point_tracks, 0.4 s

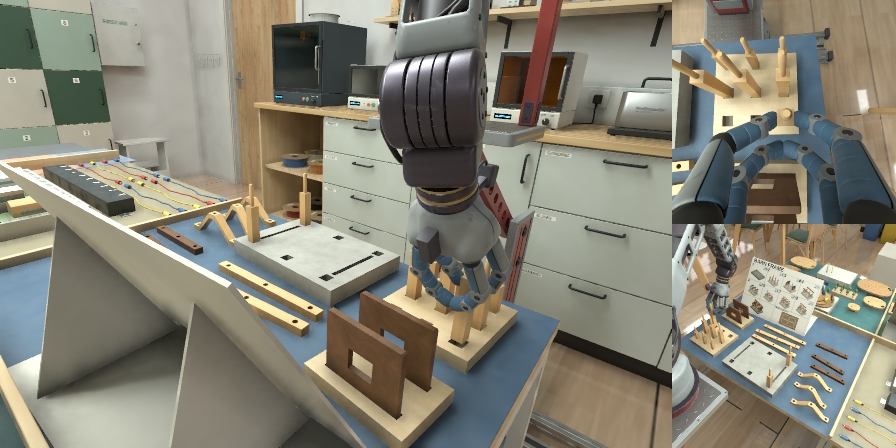R 154 82 484, 28 73 62, 71 27 -65, 12, tips 18 -12 146, 18 16 146, -18 4 143, -18 -6 143. Base. Camera 356, 3 -93 -36
0: (449.6, 217.1, 0.410)
1: (447.9, 284.3, 0.494)
2: (471.3, 294.0, 0.474)
3: (0.018, -0.012, 0.146)
4: (0.018, 0.016, 0.146)
5: (-0.018, 0.004, 0.143)
6: (-0.018, -0.006, 0.143)
base: (0.000, 0.000, 0.000)

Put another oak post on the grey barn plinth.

0: (426.0, 173.1, 0.414)
1: (432.2, 248.6, 0.495)
2: (446.4, 253.7, 0.482)
3: (0.018, 0.010, 0.134)
4: (0.018, -0.016, 0.129)
5: (-0.018, -0.020, 0.128)
6: (-0.018, 0.018, 0.129)
